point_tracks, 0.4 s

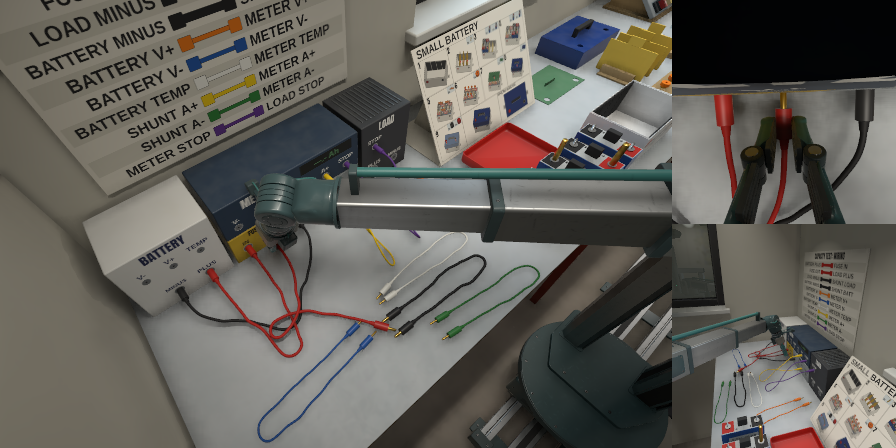R -132 41 801, -17 34 92, 79 -52 33, 14. Base. Camera 700, -6 -60 -80
0: (276.3, 222.8, 0.690)
1: (269.0, 245.5, 0.795)
2: (281.9, 237.3, 0.806)
base: (0.000, 0.000, 0.000)

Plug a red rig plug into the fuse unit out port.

0: (273.9, 218.3, 0.698)
1: (269.6, 239.7, 0.805)
2: (277.1, 235.0, 0.812)
